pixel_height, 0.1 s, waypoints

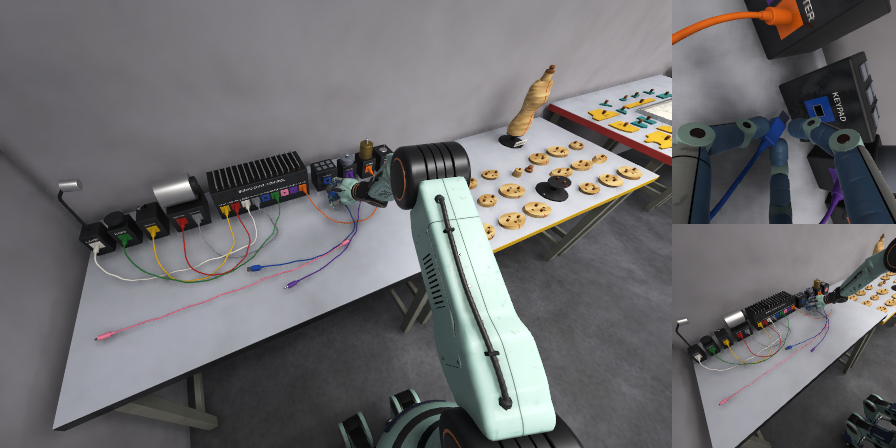R -8 650 745, -53 55 65, 51 -41 76, 17, tips 0 -24 143, 12 7 147, -11 1 143. Base. Camera 681, 0 75 67, 100 0 0

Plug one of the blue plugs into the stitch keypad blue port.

R333188042497513502496t500503499i500500500m504496498 B499500500
